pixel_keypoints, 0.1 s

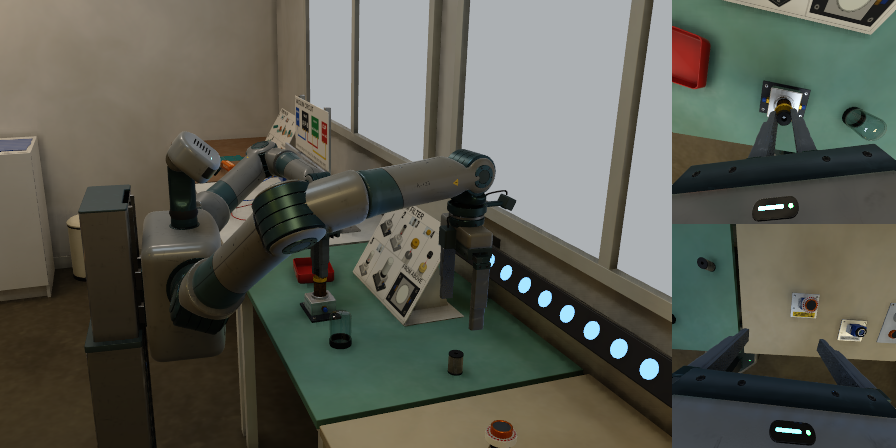R 232 154 1295, 0 95 31, 23 31 -92, 128. L -46 137 2014, 0 95 32, 61 25 -75, 25. Base. Camera 890, 0 -95 -31

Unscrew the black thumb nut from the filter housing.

R626532500 L483509499487567506480566492 B500500500
